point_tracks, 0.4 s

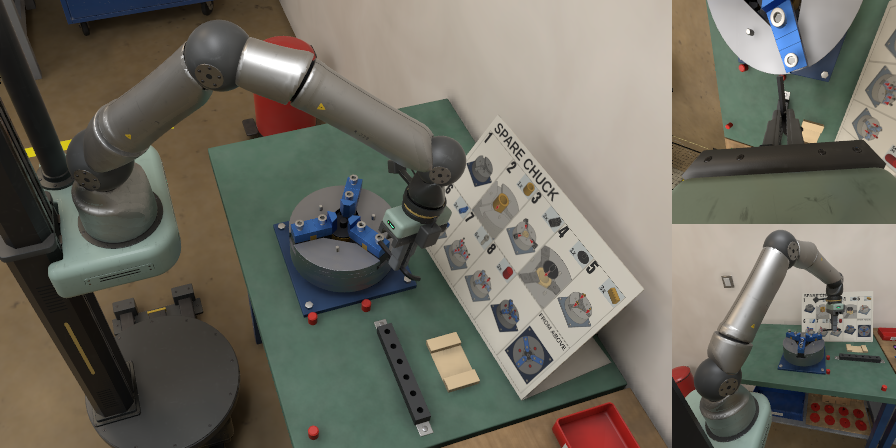R 110 64 1212, -22 71 66, 81 -24 53, 7. Base. Camera 1140, 1 -63 -78
0: (419.1, 209.5, 1.133)
1: (392.3, 261.8, 1.205)
2: (404.2, 257.6, 1.219)
base: (0.000, 0.000, 0.000)

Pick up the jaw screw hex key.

0: (401.8, 153.1, 1.211)
1: (361.7, 209.3, 1.229)
2: (367.1, 210.5, 1.247)
